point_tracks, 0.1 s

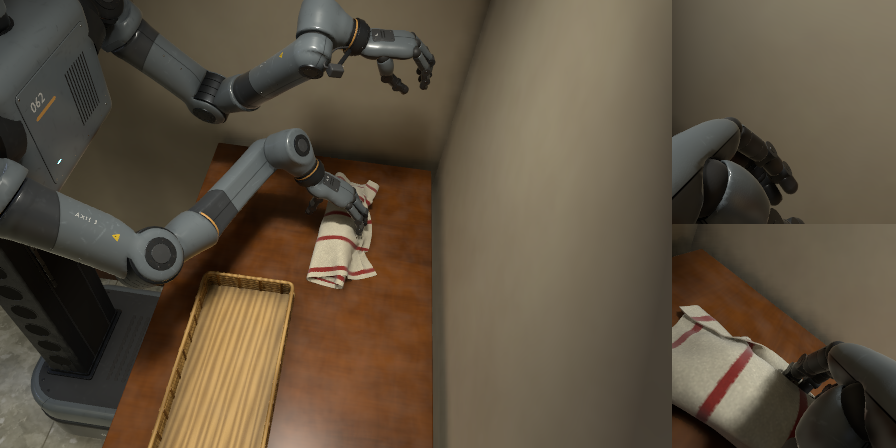R -1 -20 1188, -8 64 77, 98 18 -5, 96, tips 17 -13 122, 29 108 123, 6 108 124, -18 107 121. L 149 -271 1014, 43 50 75, -90 30 31, 21, tips 16 -28 123, 25 -65 125, 6 -65 124, -14 -66 121. Base. Camera 943, 8 -63 -77
0: (338.7, 176.9, 1.096)
1: (309.3, 209.6, 1.191)
2: (359.6, 218.7, 1.185)
3: (0.017, -0.013, 0.122)
4: (0.029, 0.108, 0.123)
5: (0.006, 0.108, 0.124)
6: (-0.018, 0.107, 0.121)
10: (390.2, 35.0, 0.924)
11: (402.0, 86.8, 1.021)
12: (421.9, 78.8, 1.008)
13: (0.016, -0.028, 0.123)
14: (0.025, -0.065, 0.125)
15: (0.006, -0.065, 0.124)
16: (-0.014, -0.066, 0.121)
base: (0.000, 0.000, 0.000)

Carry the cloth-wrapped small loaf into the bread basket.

0: (341.0, 179.5, 1.102)
1: (311.5, 211.7, 1.197)
2: (361.6, 220.8, 1.191)
4: (0.029, 0.106, 0.123)
5: (0.006, 0.107, 0.124)
10: (390.3, 35.0, 0.924)
11: (402.0, 86.9, 1.021)
12: (422.0, 78.8, 1.008)
13: (0.017, -0.028, 0.123)
16: (-0.014, -0.065, 0.121)
